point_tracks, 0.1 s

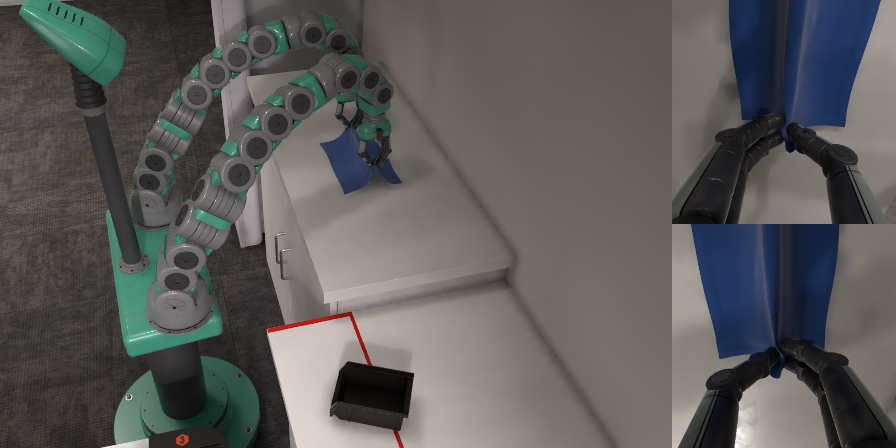R 115 -185 1893, 5 73 68, 95 -26 20, 1, tips 0 -13 147, 12 4 148, -12 4 148. L 48 -319 2043, 4 74 68, -95 24 -21, 1, tips 0 11 147, 12 -8 148, -12 -7 148. Camera 1298, 2 -75 -66
0: (373.9, 125.5, 1.811)
1: (371.2, 160.6, 1.891)
2: (377.8, 158.9, 1.895)
3: (0.000, -0.013, 0.147)
4: (0.012, 0.004, 0.148)
5: (-0.012, 0.004, 0.148)
10: (349.2, 88.6, 1.962)
11: (347.0, 122.7, 2.040)
12: (353.3, 121.2, 2.045)
13: (0.000, 0.011, 0.147)
14: (0.012, -0.008, 0.148)
15: (-0.012, -0.007, 0.148)

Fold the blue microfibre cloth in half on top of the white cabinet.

0: (376.5, 112.6, 1.785)
1: (375.5, 148.2, 1.866)
2: (382.0, 146.3, 1.869)
3: (0.000, 0.021, 0.126)
4: (0.012, -0.020, 0.133)
5: (-0.012, -0.020, 0.133)
10: (351.4, 75.7, 1.935)
11: (350.9, 110.4, 2.015)
12: (356.9, 108.9, 2.018)
13: (0.000, -0.001, 0.142)
14: (0.012, 0.002, 0.144)
15: (-0.012, 0.001, 0.144)
